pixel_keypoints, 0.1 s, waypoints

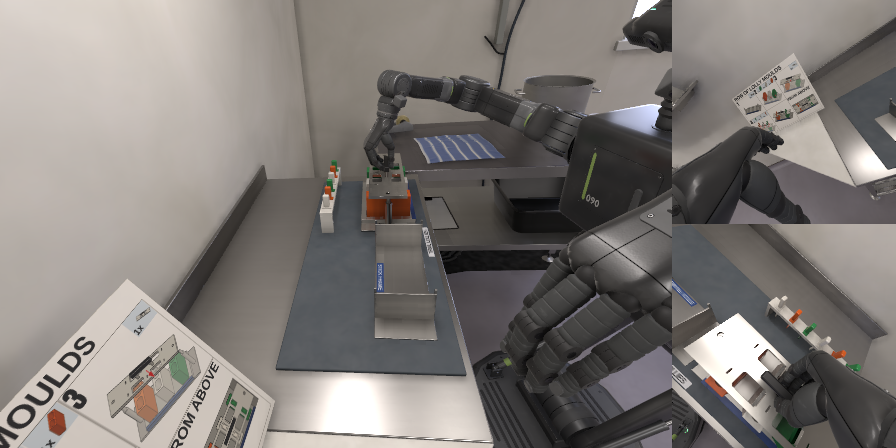R 152 -171 983, 45 79 42, -89 43 15, 0, tips 15 39 123, 21 58 125, 4 52 125, -12 54 121, -28 54 110. L 199 89 263, 8 84 54, 99 -12 5, 96, tips 15 12 123, 21 -106 124, 4 -106 125, -13 -107 122, -28 -104 102. Base. Camera 534, -8 -84 -54

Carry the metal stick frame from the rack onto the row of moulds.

R534359502553412502547417502t502516494i499485494m500497498r500496498l500498500 L816470499819652500680683499
